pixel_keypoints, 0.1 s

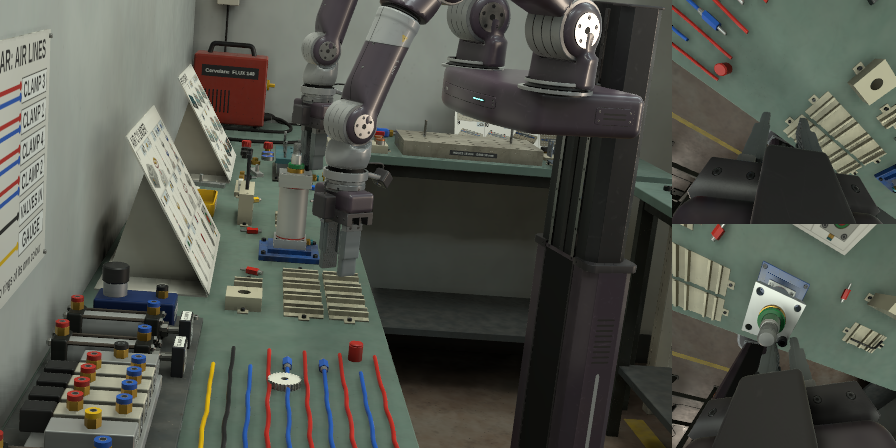R -48 -123 2102, -9 97 22, -61 -23 76, 18. L 2 63 1653, -9 97 23, -57 -24 78, 39. Base. Camera 543, 9 -97 -22

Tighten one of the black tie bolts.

R478317501484408504463403499 L507447500 B500500500
